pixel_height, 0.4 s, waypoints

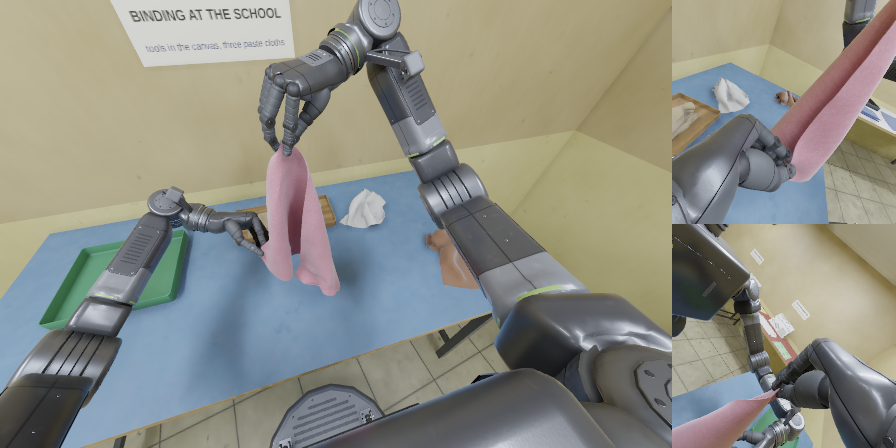R -77 171 324, -43 87 -25, -54 -47 -70, 0, tips 11 43 125, 22 46 124, 3 52 126, -12 47 122, -28 50 110. L -172 436 331, 62 50 -60, -69 0 -72, 0, tips 15 -38 125, 21 -50 126, 5 -46 125, -13 -47 122, -28 -49 109. Base. Camera 664, 0 73 69, 100 0 0

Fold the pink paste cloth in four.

R289150485506500498500t505517494i499494497m501494497r500500500l500500500 L260242236506500507500t501482494i499511496m500502499r500500500l500500500 B500500500
